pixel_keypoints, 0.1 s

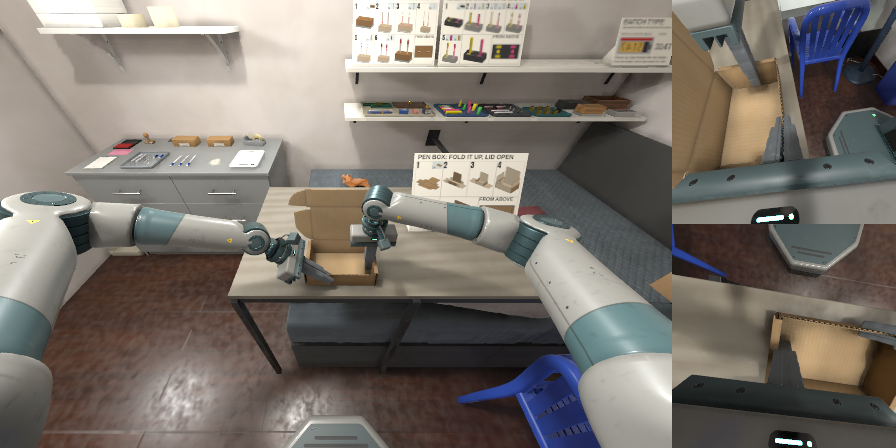R 106 136 741, 0 73 68, -100 1 0, 0. L -23 168 694, 71 51 49, -1 70 -72, 2. Base. Head 0 43. Camera 639, 0 -73 -68

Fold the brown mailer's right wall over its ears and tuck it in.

R535524506534561505528561505 L461555503490583507491578498 B500500500 E500500
